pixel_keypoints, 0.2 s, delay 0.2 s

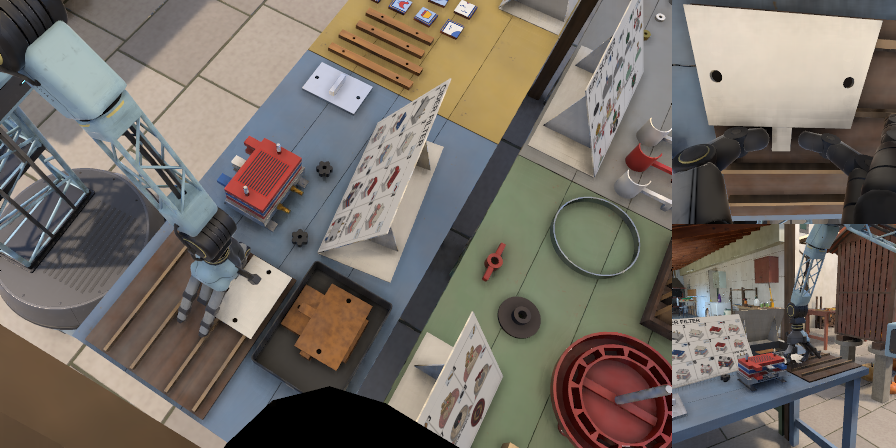R -257 137 1257, -5 44 90, -52 75 -40, 35, tips 0 -31 158, 30 125 157, 0 28 160, -30 125 157. Base. Camera 1222, 3 -41 -91

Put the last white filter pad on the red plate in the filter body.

R384556500397573499385597501t500505500i500500500m500495500r500501500 B500500500
